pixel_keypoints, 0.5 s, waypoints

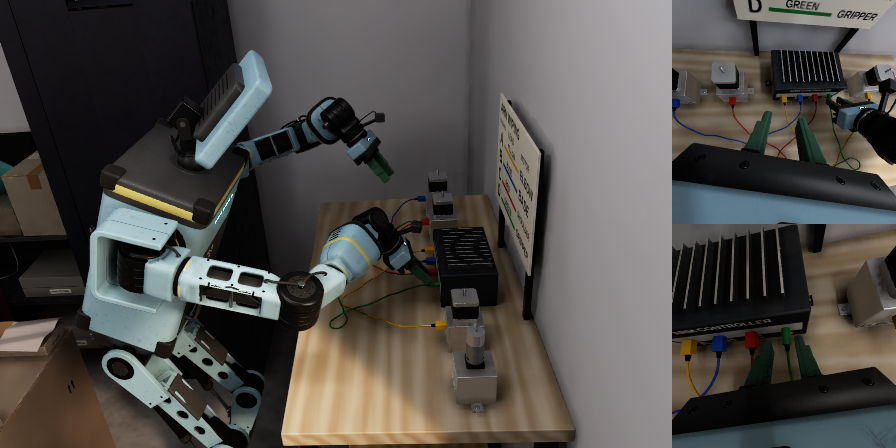R 227 131 1524, 70 62 36, 4 47 -88, 30. L 139 -135 1624, 64 75 17, -33 47 -82, 34. Base. Camera 938, -8 -87 -48

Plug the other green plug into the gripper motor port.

R525516514539539542558556534 L522374500
